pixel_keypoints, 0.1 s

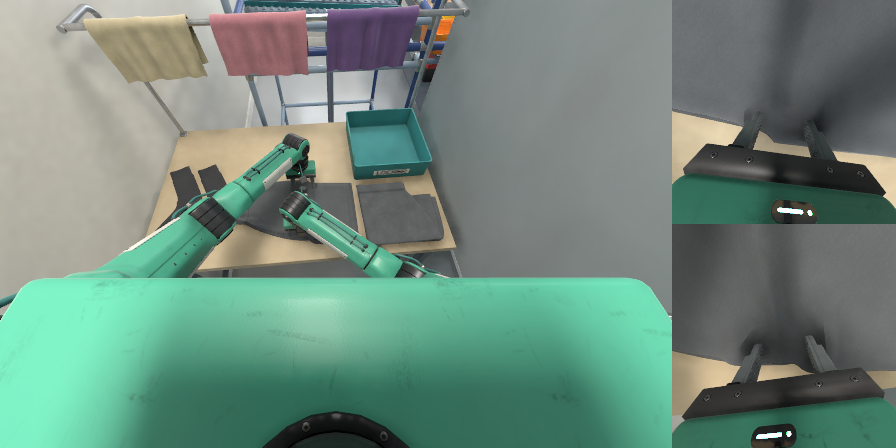R -115 24 831, -1 34 94, 100 -8 4, 62. L -133 -159 928, 0 47 88, -100 7 -3, 62. Base. Head 0 62. Camera 766, 0 -47 -88

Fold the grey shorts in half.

R463491475455509478480507479 L462404485455435488478435485 B500500500 E500500
